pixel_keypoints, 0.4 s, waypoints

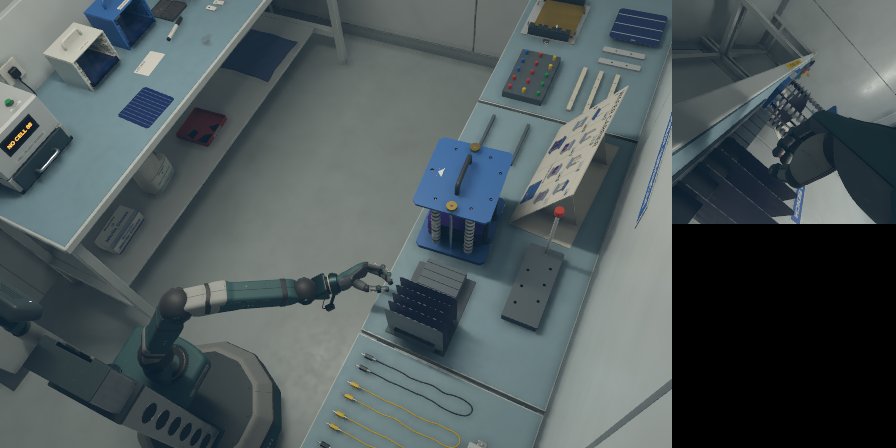R 145 173 1614, 89 31 -34, 43 -81 40, 9, tips 15 35 124, 24 59 125, 7 59 125. Base. Camera 1564, -16 -51 -85

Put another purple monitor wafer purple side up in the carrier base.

R527572494562602491567586493t500500500i500500500m500500500 B500500500
